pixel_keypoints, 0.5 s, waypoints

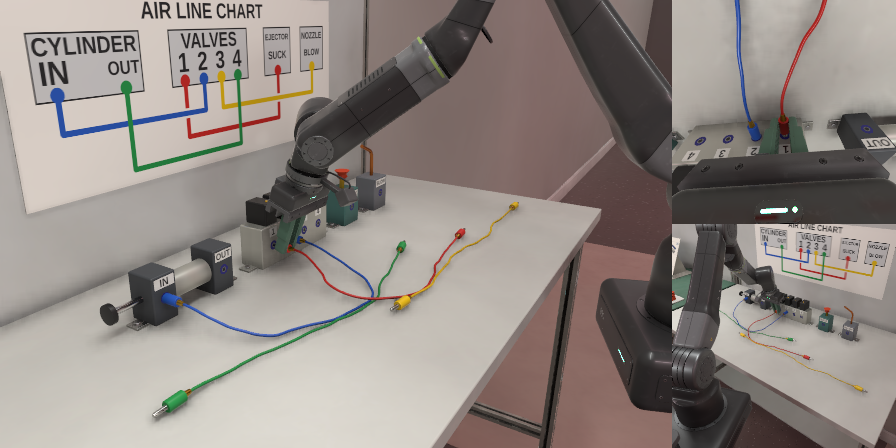R -86 34 1017, -28 83 49, -54 28 -79, 13. Camera 419, 0 -94 -33

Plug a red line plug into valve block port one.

R459437508445521503439527513
